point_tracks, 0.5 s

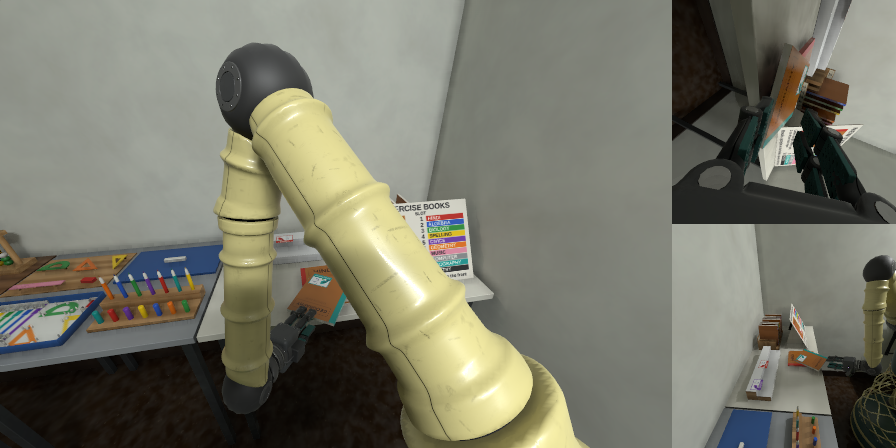R -86 266 658, 34 -13 93, 11 -98 -18, 36. Base. Head -29 28. Camera 607, 0 -88 -47
0: (279.9, 346.6, 0.546)
1: (303.1, 328.9, 0.663)
2: (304.8, 310.4, 0.652)
base: (0.000, 0.000, 0.000)
head: (-0.505, 0.490)

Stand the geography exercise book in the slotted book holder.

0: (289.5, 343.9, 0.593)
1: (310.3, 323.2, 0.710)
2: (311.1, 307.0, 0.694)
base: (0.000, 0.000, -0.001)
